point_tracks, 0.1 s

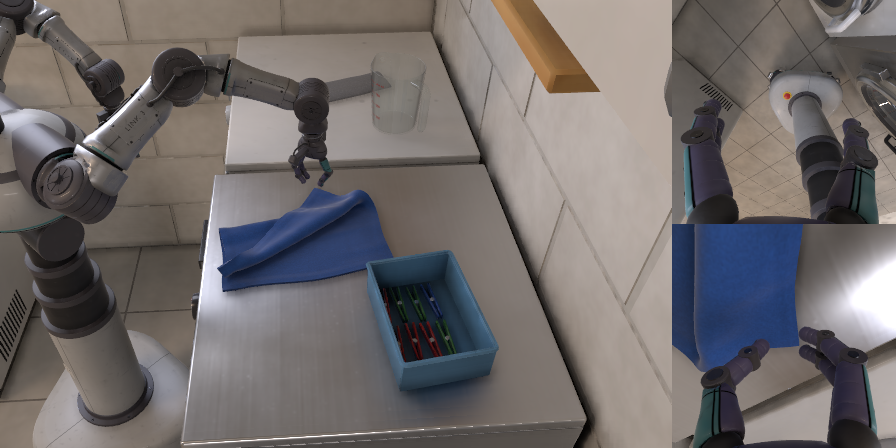R -44 -85 1173, -2 73 68, -89 -31 32, 21, tips 0 -16 96, 8 16 97, -8 16 96. L -485 -181 1403, 0 73 68, 75 45 -48, 83, tips 0 50 96, 8 -49 97, -8 -49 97. Camera 1639, 0 -74 -68
0: (311.2, 125.3, 1.091)
1: (321.4, 181.4, 1.166)
2: (302.4, 175.1, 1.179)
3: (0.000, -0.016, 0.096)
4: (0.008, 0.016, 0.097)
5: (-0.008, 0.016, 0.096)
10: (109.5, 98.0, 1.321)
11: (135.9, 152.7, 1.378)
12: (109.4, 135.3, 1.428)
13: (0.000, 0.050, 0.096)
14: (0.008, -0.049, 0.097)
15: (-0.008, -0.049, 0.097)

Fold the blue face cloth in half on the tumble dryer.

0: (313.8, 122.1, 1.101)
1: (324.4, 177.8, 1.176)
2: (305.1, 172.5, 1.188)
5: (-0.008, 0.016, 0.097)
10: (109.4, 98.0, 1.321)
11: (135.9, 152.7, 1.378)
12: (109.3, 135.3, 1.428)
